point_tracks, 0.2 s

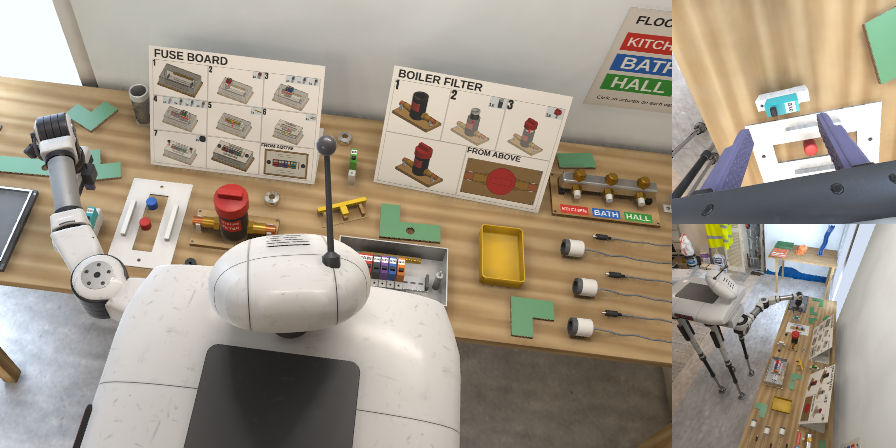R -559 -55 1523, -5 56 82, 8 -82 57, 68. Base. Camera 2237, 5 -56 -83
0: (69.0, 164.2, 1.424)
1: (78.0, 214.5, 1.498)
2: (89.3, 182.8, 1.547)
base: (0.000, 0.000, 0.000)

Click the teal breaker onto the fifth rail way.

0: (70.5, 167.6, 1.433)
1: (79.3, 217.4, 1.507)
2: (90.5, 185.8, 1.556)
